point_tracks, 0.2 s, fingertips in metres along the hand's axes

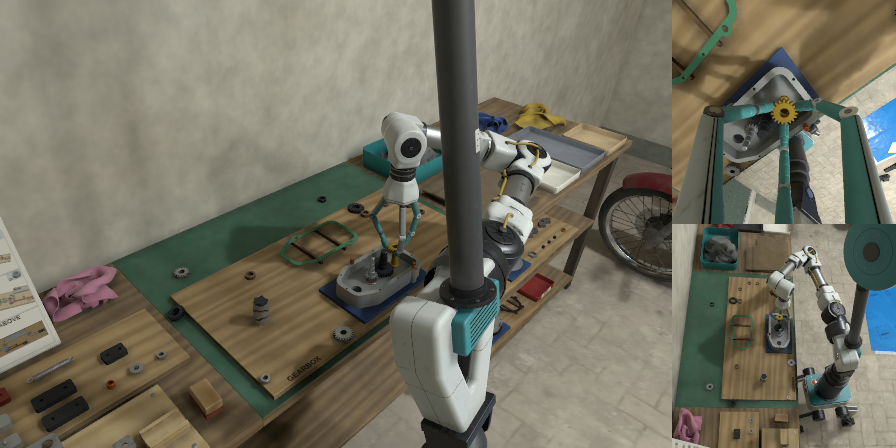R 149 58 1300, -1 83 56, 90 25 -35, 32, tips 0 -24 198, 21 12 199, -17 11 199. Base. Camera 872, 3 -83 -56
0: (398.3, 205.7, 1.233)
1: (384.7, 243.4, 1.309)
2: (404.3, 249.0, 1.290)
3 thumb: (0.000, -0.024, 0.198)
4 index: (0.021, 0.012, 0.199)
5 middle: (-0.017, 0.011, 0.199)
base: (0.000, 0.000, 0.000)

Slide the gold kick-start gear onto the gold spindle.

0: (399.0, 207.0, 1.231)
1: (387.7, 244.9, 1.306)
2: (401.6, 249.4, 1.292)
3 thumb: (0.001, -0.007, 0.193)
4 index: (-0.002, -0.007, 0.189)
5 middle: (-0.002, 0.001, 0.194)
